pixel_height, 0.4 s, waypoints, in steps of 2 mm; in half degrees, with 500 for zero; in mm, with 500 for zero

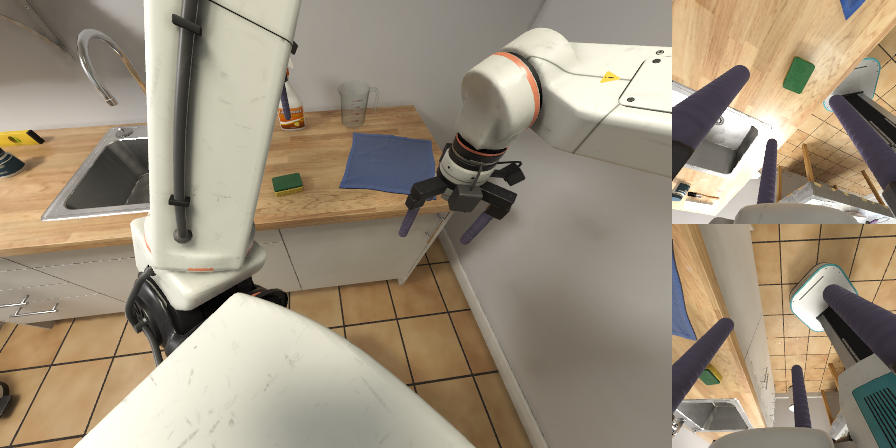R 190 361 256, 0 100 0, 79 0 -62, 116. L -172 312 589, 2 100 1, 79 -1 -61, 105. Camera 1474, 0 82 57, 100 0 0

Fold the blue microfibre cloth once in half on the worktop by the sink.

R432220556500500500500 L304106564506492490486
